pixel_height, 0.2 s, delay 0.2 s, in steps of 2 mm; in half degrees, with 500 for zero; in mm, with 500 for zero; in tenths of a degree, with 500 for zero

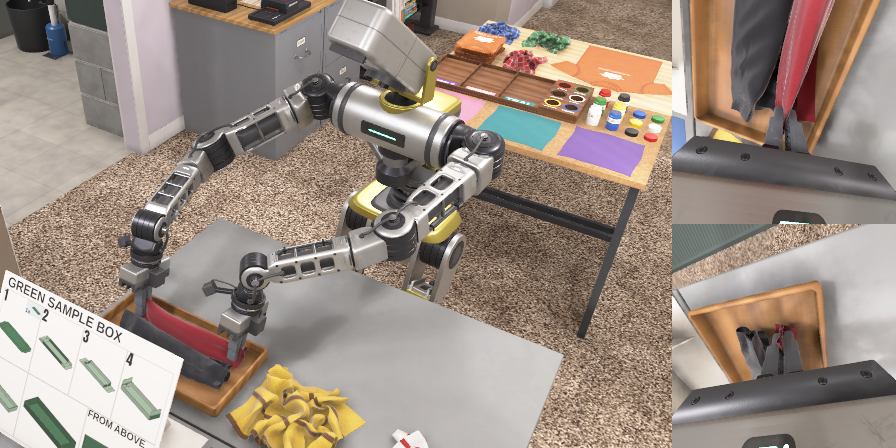R -384 1099 1139, -13 97 -21, 48 25 84, 4. L -162 1100 1015, -21 96 -16, 45 24 86, 5. Base. Camera 1952, 3 59 80, 100 -5 0

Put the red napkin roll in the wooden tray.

R146307423504500497500 L236351423502500496499 B500500500
